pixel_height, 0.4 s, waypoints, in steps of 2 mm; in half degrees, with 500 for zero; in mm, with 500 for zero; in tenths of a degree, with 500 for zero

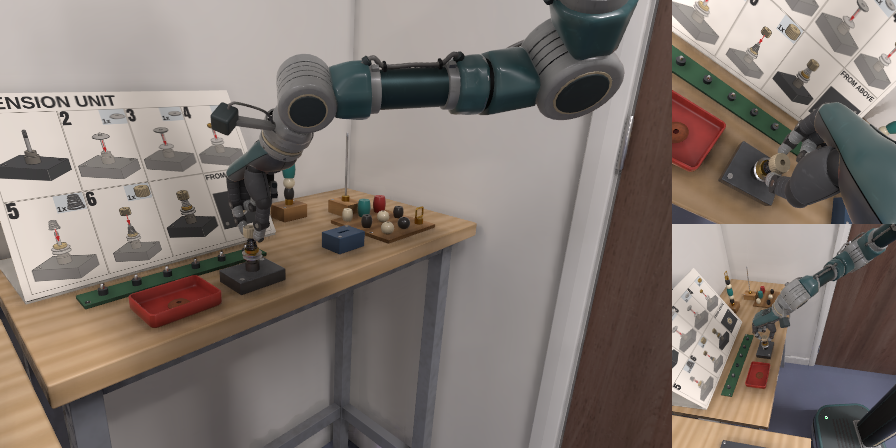R -120 220 634, 0 100 0, -69 0 72, 12, tips 16 27 125, 15 65 125, 7 44 70, -10 42 63, -22 40 57. Base. Camera 1154, 1 31 95, 100 -2 0

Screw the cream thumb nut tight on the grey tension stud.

R250228467500500500493t483506500i515494500m500500499r500500500l500500500 B500500500
